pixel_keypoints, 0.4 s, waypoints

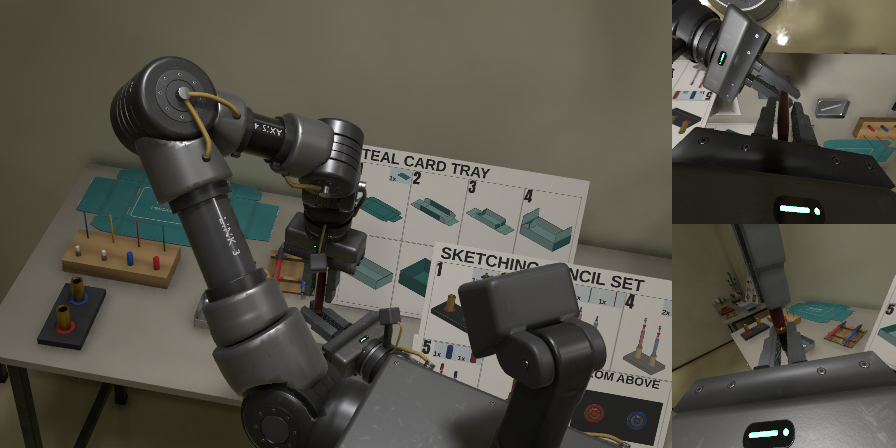R -37 138 1420, -72 -50 49, 69 -42 59, 10. L -24 100 1378, -9 76 65, -93 -30 22, 22. Base. Camera 1950, 9 -76 -65

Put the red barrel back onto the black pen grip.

R531694500470635501481624499 L491508501471597494497596507
